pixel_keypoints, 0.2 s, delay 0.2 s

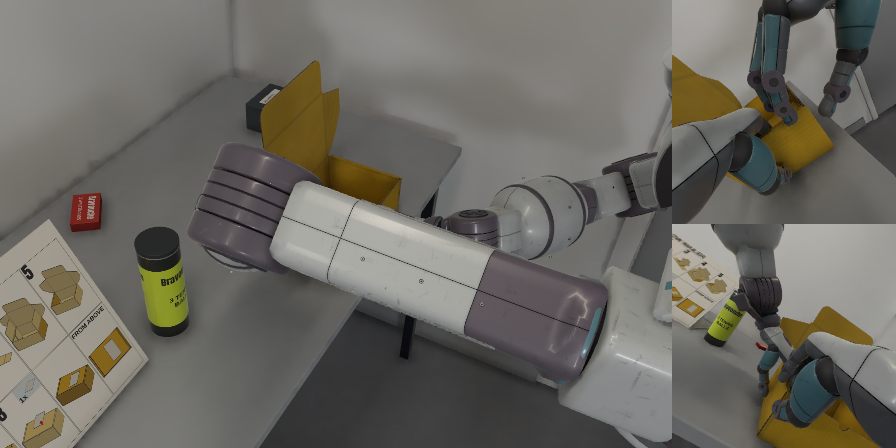R 22 53 1343, -53 44 72, -72 -69 -11, 33, tips 21 32 153, 30 83 155, 5 88 155. L -62 73 1421, -2 61 79, -45 70 -55, 4, tips 20 -49 151, 31 -72 153, 7 -73 151. Base. Camera 1810, 4 -76 -65

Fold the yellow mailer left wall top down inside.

R545494501519551500502530503t500501500i500500500m502473493 L466497499465557500470547498t500497499i500502499m500502499 B500500500
